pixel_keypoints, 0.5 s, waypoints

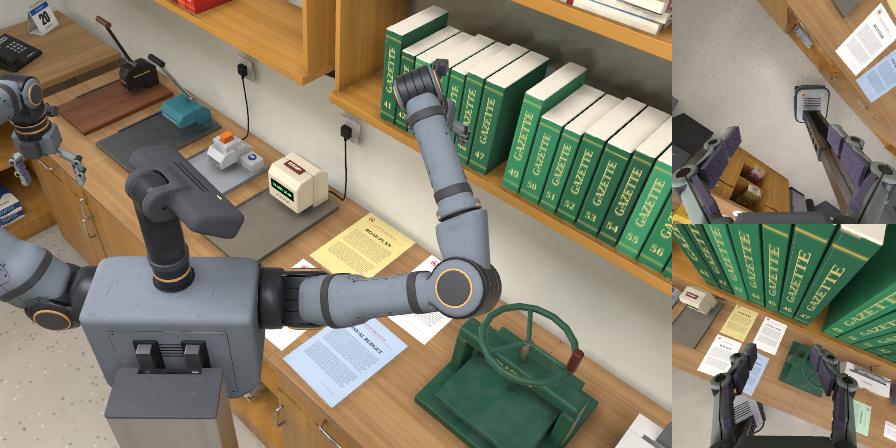R 208 -173 1226, 33 19 93, 91 21 -36, 72. L -608 -89 1361, -1 72 70, 100 1 1, 106. Camera 1526, 1 -72 -70

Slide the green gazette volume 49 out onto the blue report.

R620317451621321452662339446 L203371500249438500191437500
